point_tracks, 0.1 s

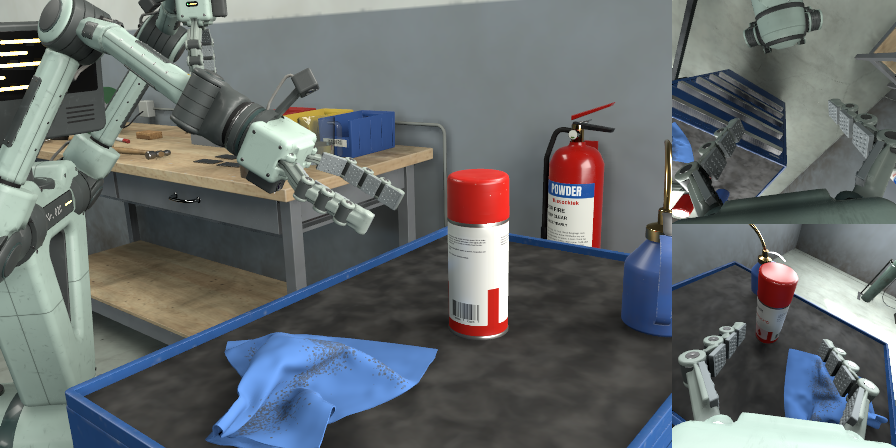R 49 -15 747, 84 51 -19, -35 23 -91, 104. L -215 -218 1135, 6 96 27, -4 -27 96, 116. Camera 331, -6 -96 -27
0: (288.6, 154.4, 0.770)
1: (395.4, 197.5, 0.803)
2: (361.8, 222.0, 0.690)
10: (196.3, 14.5, 1.103)
11: (209.8, 87.2, 1.201)
12: (198.4, 94.1, 1.070)

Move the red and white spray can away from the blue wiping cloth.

0: (318.5, 158.4, 0.782)
1: (426.3, 193.2, 0.811)
2: (395.9, 221.8, 0.701)
10: (196.2, 14.4, 1.103)
11: (209.7, 87.1, 1.201)
12: (198.2, 94.0, 1.070)
